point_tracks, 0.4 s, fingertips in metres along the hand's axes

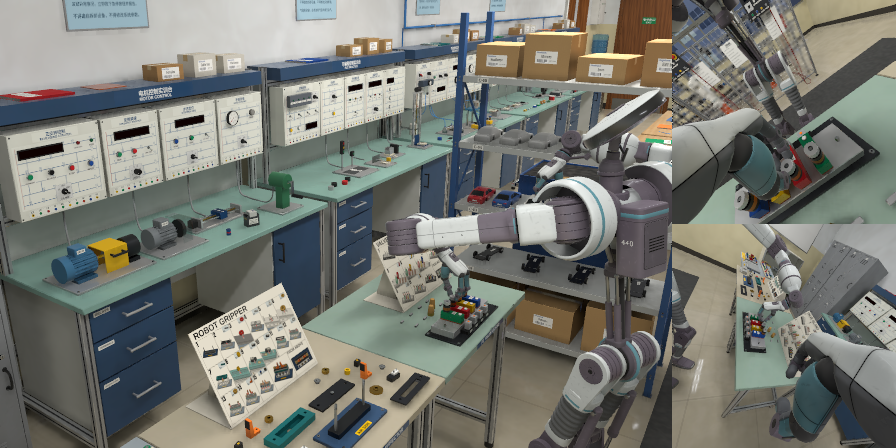R 883 -110 2635, 0 94 34, -93 12 -34, 22, tips 24 29 133, 25 88 135, 9 54 92. L 446 265 2386, 0 94 33, -77 -21 60, 10, tips 16 -42 152, 34 -78 155, 8 -68 154. Base. Camera 1169, 0 -94 -34
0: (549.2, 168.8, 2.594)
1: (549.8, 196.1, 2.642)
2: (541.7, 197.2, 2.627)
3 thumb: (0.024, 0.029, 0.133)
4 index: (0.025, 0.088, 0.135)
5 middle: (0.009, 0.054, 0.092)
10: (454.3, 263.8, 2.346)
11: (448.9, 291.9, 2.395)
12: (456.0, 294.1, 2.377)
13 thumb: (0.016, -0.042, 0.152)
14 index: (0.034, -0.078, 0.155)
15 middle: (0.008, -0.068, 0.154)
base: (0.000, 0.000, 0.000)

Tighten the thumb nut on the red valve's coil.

0: (549.1, 168.8, 2.594)
1: (549.8, 196.1, 2.641)
2: (541.6, 197.1, 2.627)
3 thumb: (0.025, 0.029, 0.133)
10: (454.1, 263.9, 2.345)
11: (450.1, 292.1, 2.393)
12: (454.1, 294.0, 2.378)
13 thumb: (0.021, -0.063, 0.145)
14 index: (0.032, -0.060, 0.149)
15 middle: (0.008, -0.063, 0.150)
